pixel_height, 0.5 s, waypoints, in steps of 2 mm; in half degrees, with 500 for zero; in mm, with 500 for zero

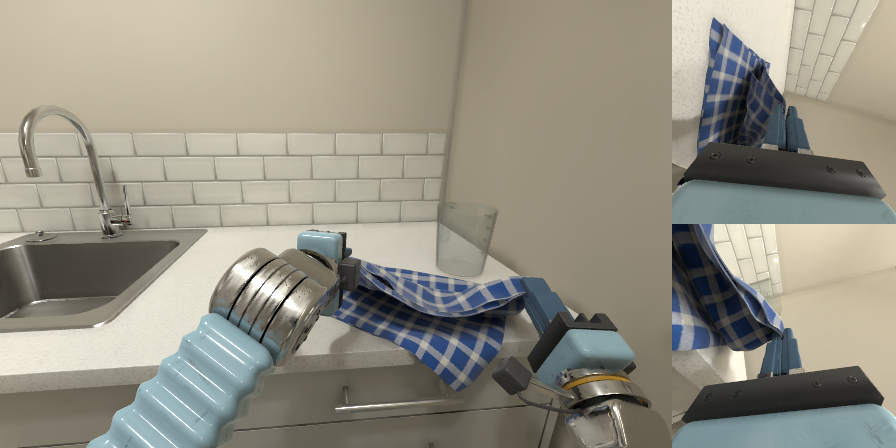R 272 202 355, 8 -33 94, -3 -94 -33, 3. L 8 180 415, 27 22 94, 6 -98 21, 6. Camera 1201, 0 29 96, 100 0 0

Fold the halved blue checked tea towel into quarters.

R537335475500495500499 L331303491495492502497
